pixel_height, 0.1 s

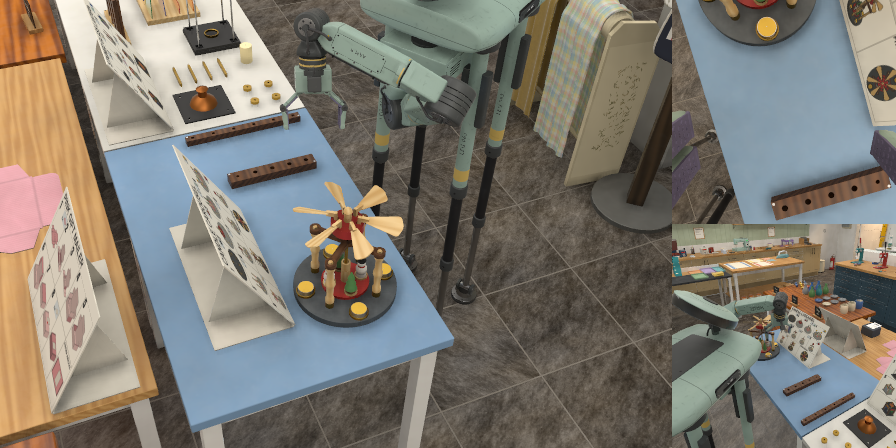R -27 1150 1521, 3 94 -33, -99 -1 -11, 120. Base. Camera 1430, 2 70 72, 100 -2 0

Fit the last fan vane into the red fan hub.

R312123273499495499500 B500500500
